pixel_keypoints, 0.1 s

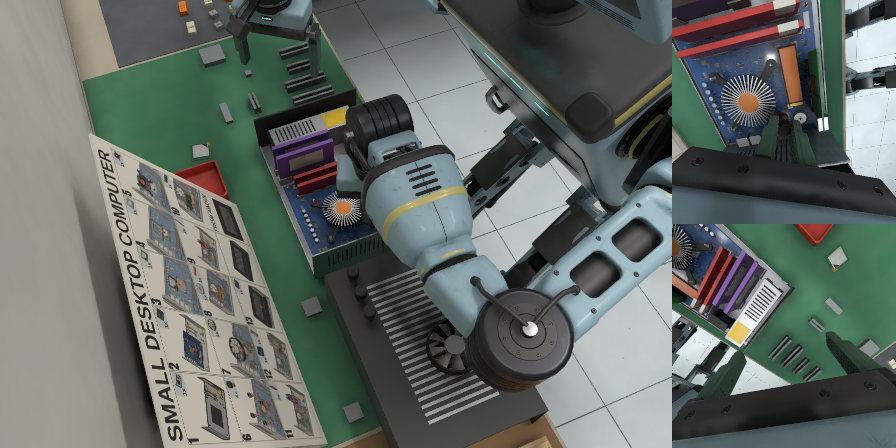R -92 -266 959, 2 52 86, -96 -21 16, 110. L 60 -17 923, 2 51 86, 100 4 -5, 17. Base. Camera 1641, -2 -51 -86

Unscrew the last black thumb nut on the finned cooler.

R435165500 L539415499552488496520478502
